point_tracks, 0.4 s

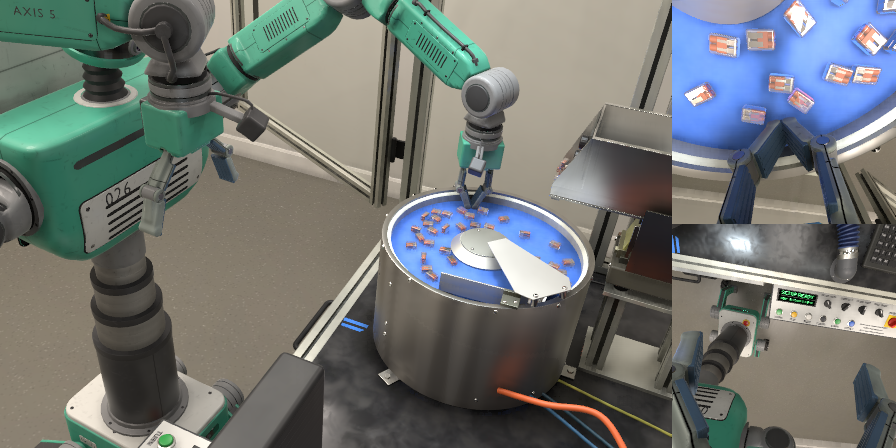R -166 -22 767, -4 83 56, -48 47 -74, 116. L 251 -41 1233, -4 83 56, -100 -5 2, 0. Base. Camera 651, 4 -83 -56
0: (181.9, 107.7, 0.700)
1: (227.0, 178.9, 0.817)
2: (151.3, 232.4, 0.717)
10: (480.2, 143.2, 1.166)
11: (464.6, 200.8, 1.233)
12: (475.4, 201.4, 1.232)
base: (0.000, 0.000, 0.000)

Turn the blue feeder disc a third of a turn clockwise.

0: (182.7, 108.4, 0.700)
1: (227.7, 179.4, 0.817)
2: (152.0, 233.0, 0.716)
10: (493.3, 147.4, 1.168)
11: (477.0, 204.2, 1.237)
12: (487.8, 205.6, 1.234)
